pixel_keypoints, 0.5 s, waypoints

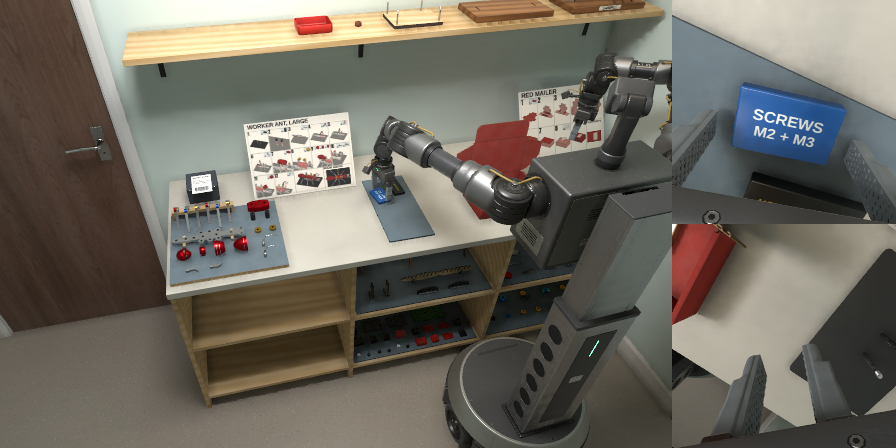R 908 -341 1876, -9 76 64, 48 -53 70, 30. L 179 -135 1949, 0 75 66, -42 -60 68, 100. Base. Camera 2037, 0 -75 -66

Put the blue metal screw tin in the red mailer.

R747323500 L546418509537442508551468509 B500500500
